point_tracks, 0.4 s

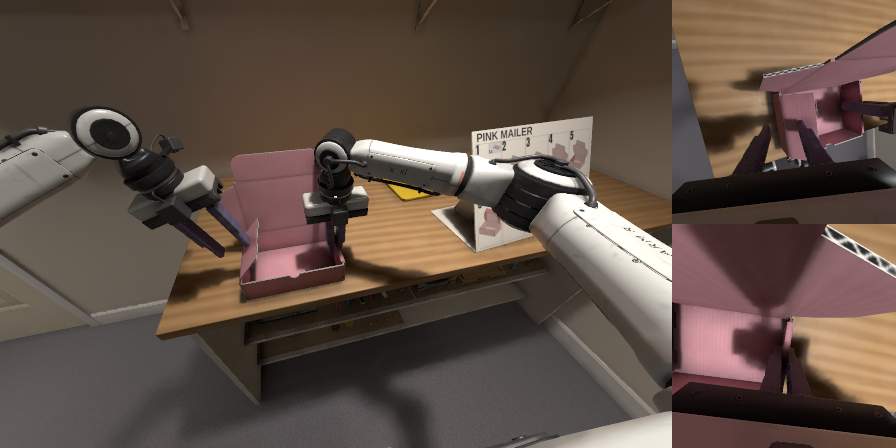R -2 63 562, -1 73 69, 97 -15 18, 9. L -220 44 474, 29 63 72, 92 -38 -4, 49. Base. Head -14 40. Camera 1259, 0 -76 -64
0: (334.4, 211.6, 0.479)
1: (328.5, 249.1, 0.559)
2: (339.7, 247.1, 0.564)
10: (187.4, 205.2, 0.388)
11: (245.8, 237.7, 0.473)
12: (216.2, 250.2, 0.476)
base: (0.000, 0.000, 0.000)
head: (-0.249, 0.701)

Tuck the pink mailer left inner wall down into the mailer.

0: (333.9, 212.4, 0.480)
1: (328.3, 249.7, 0.560)
2: (338.7, 247.9, 0.565)
10: (219.0, 214.4, 0.414)
11: (261.9, 248.3, 0.502)
12: (231.0, 257.0, 0.497)
